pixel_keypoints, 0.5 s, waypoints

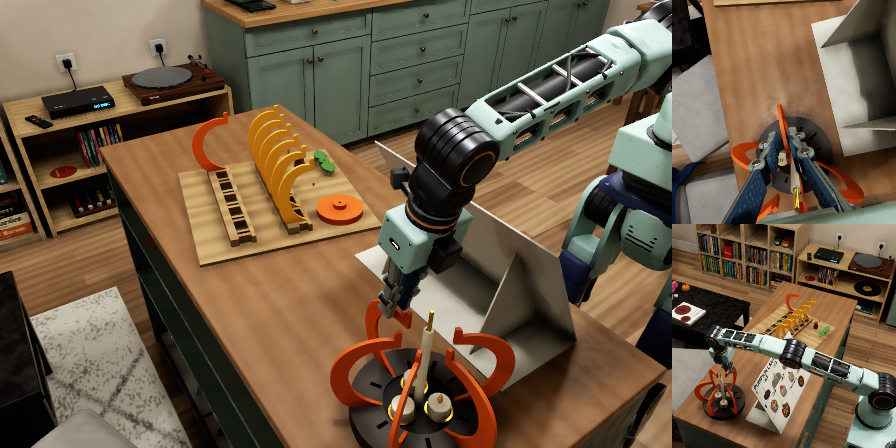R 87 110 756, -14 67 73, 82 -34 47, 17. Base. Camera 716, 0 -82 -58

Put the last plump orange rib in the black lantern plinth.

R519403666496503626505482642
